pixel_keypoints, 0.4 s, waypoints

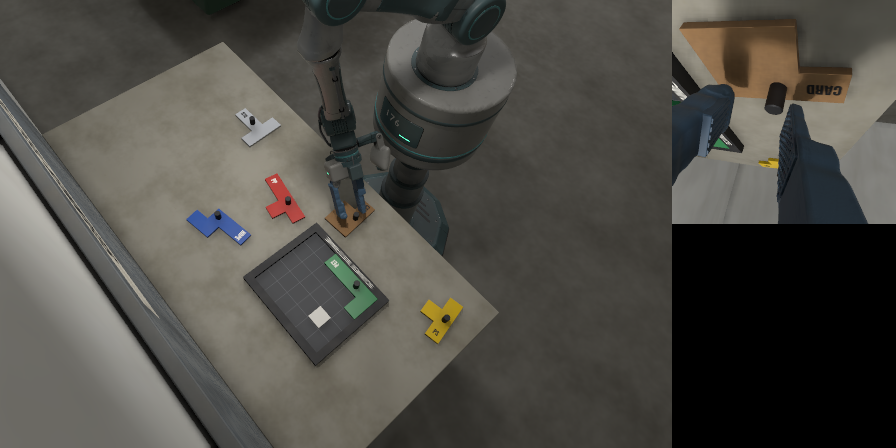R 62 -42 1211, 23 86 46, 90 -36 23, 41. Base. Camera 1103, 7 -45 -89

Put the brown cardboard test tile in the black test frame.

R514422508513489508533477508
